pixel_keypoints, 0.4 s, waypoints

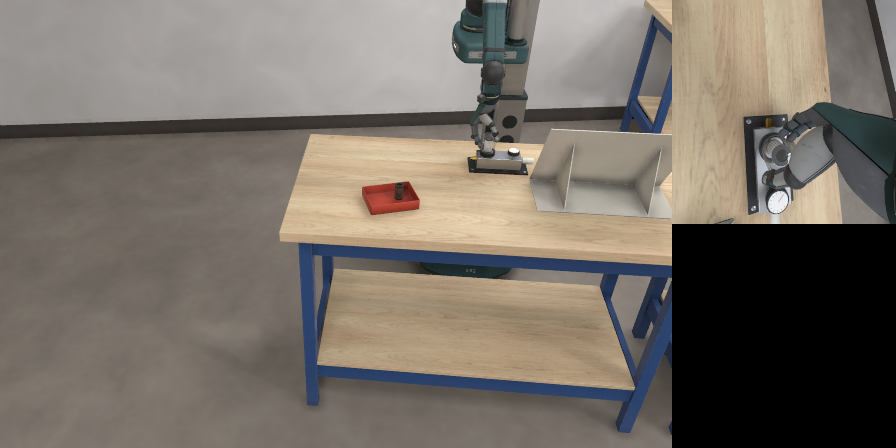R 522 -283 2131, 38 92 9, -49 12 87, 58, tips 13 10 124, 22 83 125, 4 85 125. Base. Camera 1960, -1 -82 -58

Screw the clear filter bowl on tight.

R641327504656374503645380498t506533493i498477496m500485497 B500500500
